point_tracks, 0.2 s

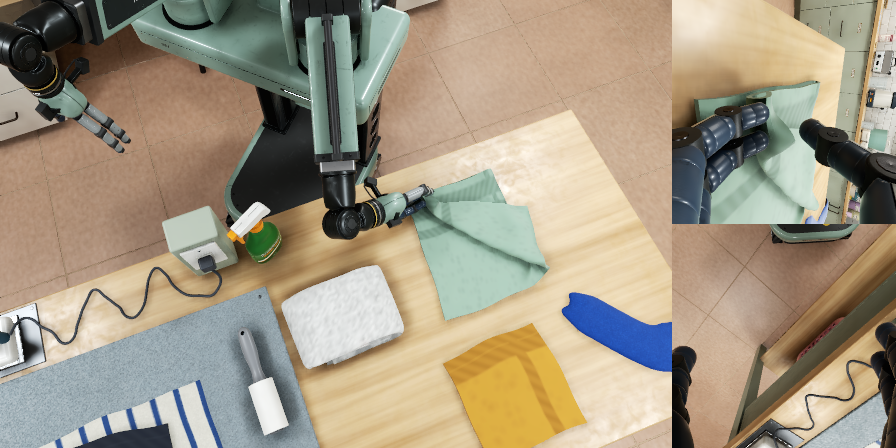R -489 -188 1006, 2 34 94, 91 38 -16, 126, tips 0 -75 146, 12 74 147, -12 74 147. L 199 -62 1163, 77 -26 58, 44 -45 -78, 22, tips 0 20 145, 12 -19 147, -12 -19 146. Camera 2008, -2 -34 -94
0: (56.0, 93.2, 0.893)
1: (58.4, 115.3, 1.018)
2: (119.8, 141.2, 0.995)
3: (0.000, -0.075, 0.146)
4: (0.012, 0.074, 0.147)
5: (-0.012, 0.074, 0.147)
10: (384.5, 208.3, 1.093)
11: (427.1, 191.3, 1.147)
12: (416.7, 200.2, 1.179)
13: (0.000, 0.020, 0.145)
14: (0.012, -0.019, 0.147)
15: (-0.012, -0.019, 0.146)

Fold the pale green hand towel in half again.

0: (56.1, 93.2, 0.893)
1: (58.5, 115.3, 1.018)
2: (119.9, 141.2, 0.994)
10: (384.5, 208.3, 1.093)
11: (427.5, 190.9, 1.145)
12: (416.3, 200.6, 1.180)
13: (0.000, 0.021, 0.145)
14: (0.012, -0.020, 0.147)
15: (-0.012, -0.020, 0.146)
